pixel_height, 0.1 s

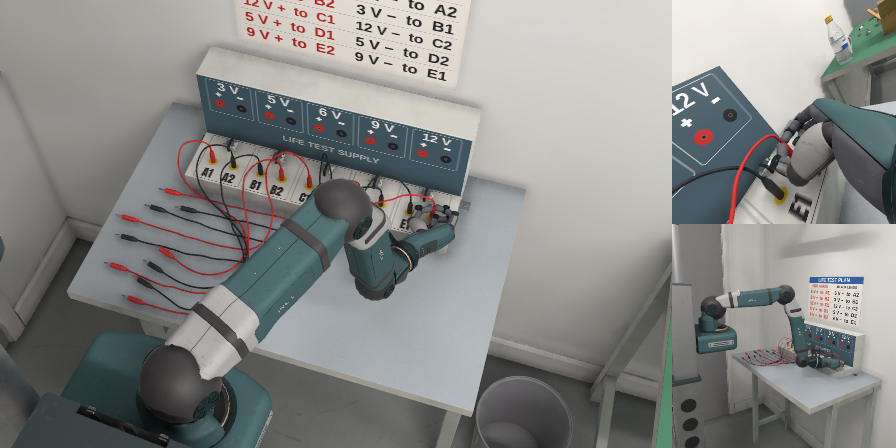R 206 1440 1004, 7 22 97, 100 0 -8, 0, tips 18 36 105, 19 53 107, 7 44 72. Base. Camera 1517, 0 83 55, 100 0 0

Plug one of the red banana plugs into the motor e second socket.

R433207069500500500501t501517491i503484490m500500497 B500500500
